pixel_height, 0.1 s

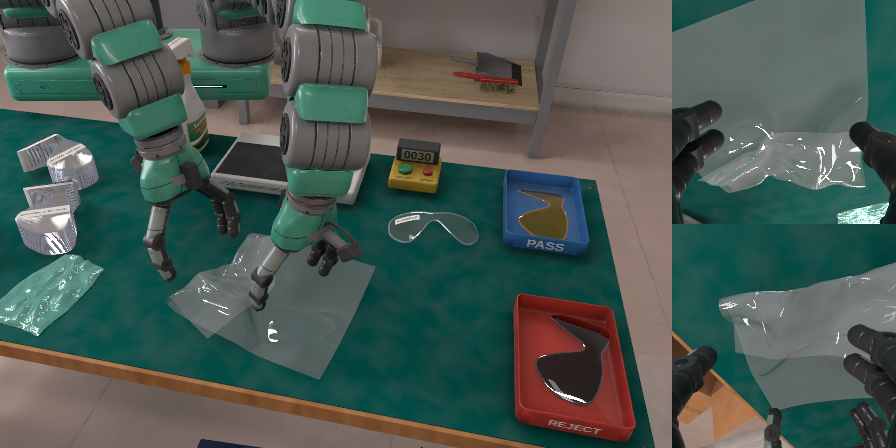R -183 522 637, 19 98 -9, 58 -3 82, 94, tips 0 -58 146, 12 53 147, -12 52 146. L -55 546 597, -19 98 12, -68 -4 -73, 93, tips 0 58 146, 12 -52 147, -12 -52 147. Camera 621, 0 60 80, 100 -1 0

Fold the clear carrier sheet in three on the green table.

R196251090501506502482t500508500i500488500m500487500 L290288068493527497494t500498500i500503500m500503500
